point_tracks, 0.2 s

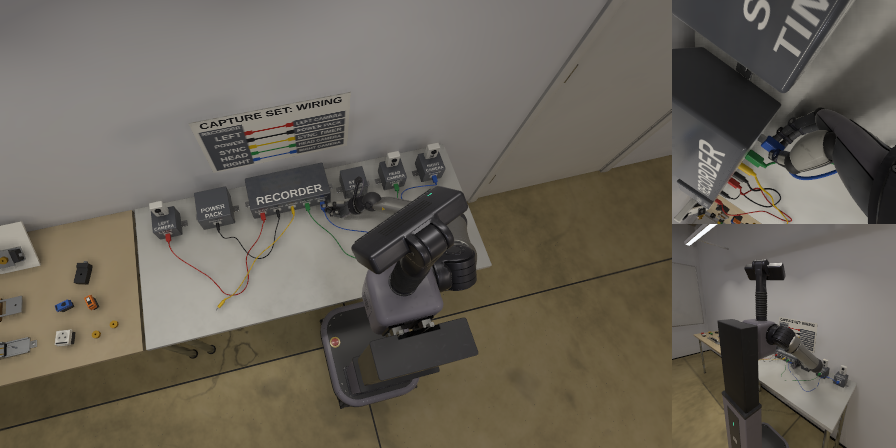R -44 -65 1616, -100 -6 6, 3 37 93, 6, tips 12 30 104, 20 48 105, 6 49 105, -8 36 47. Base. Camera 1514, 1 -38 -93
0: (355.3, 207.6, 1.608)
1: (323.1, 204.3, 1.604)
2: (323.5, 207.1, 1.627)
3: (0.012, 0.030, 0.104)
4: (0.020, 0.048, 0.105)
5: (0.006, 0.049, 0.105)
6: (-0.008, 0.036, 0.047)
base: (0.000, 0.000, 0.000)

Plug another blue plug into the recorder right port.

0: (355.3, 208.1, 1.606)
1: (323.2, 204.8, 1.604)
2: (323.5, 206.9, 1.623)
3: (0.016, 0.060, 0.088)
4: (0.017, 0.033, 0.098)
5: (0.004, 0.034, 0.096)
6: (-0.008, 0.036, 0.046)
